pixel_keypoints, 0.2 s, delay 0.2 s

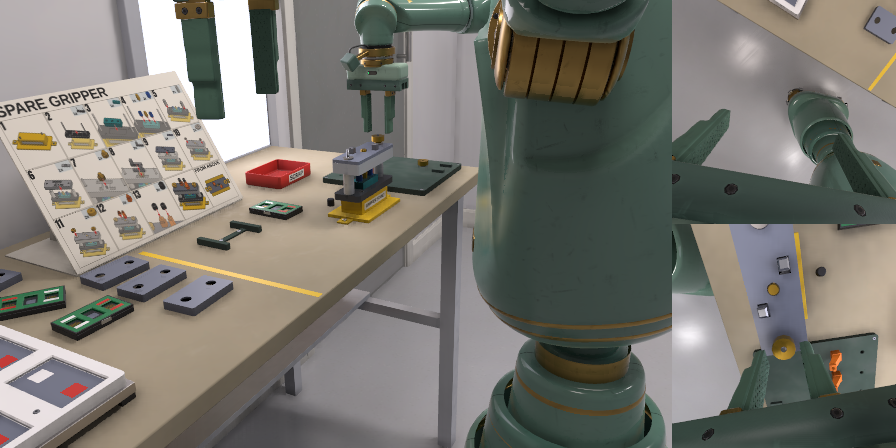R 84 -194 1233, 4 94 35, -89 -12 44, 34. L -80 -113 526, 4 93 35, 26 -35 90, 110. Base. Camera 400, -4 -93 -35

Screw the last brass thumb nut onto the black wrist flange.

R554248538568335548539338526 L390105500 B500500500
